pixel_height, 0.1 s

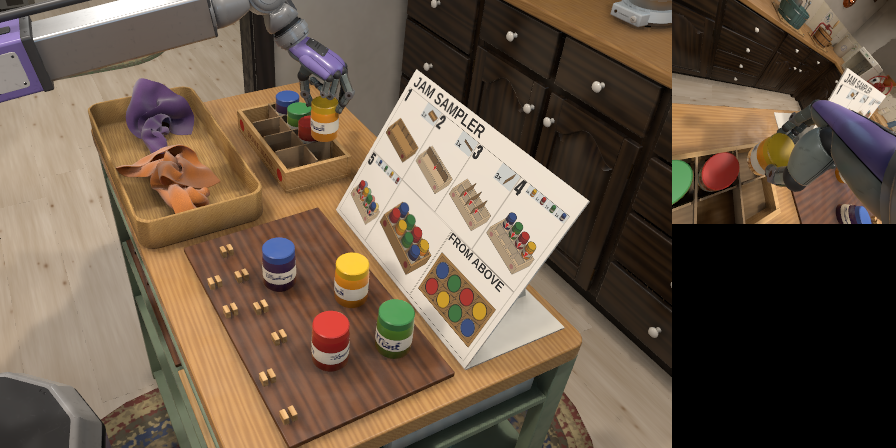R -4 609 1123, 0 100 0, 96 0 -27, 45, tips 16 15 122, 24 75 123, 6 75 123, -8 29 64, -17 31 57. Base. Camera 769, 1 63 78, 100 -2 0

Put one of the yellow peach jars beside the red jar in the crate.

R326114133500500500485t501522495i498488498m500488497r500500499l500500501 B500500500
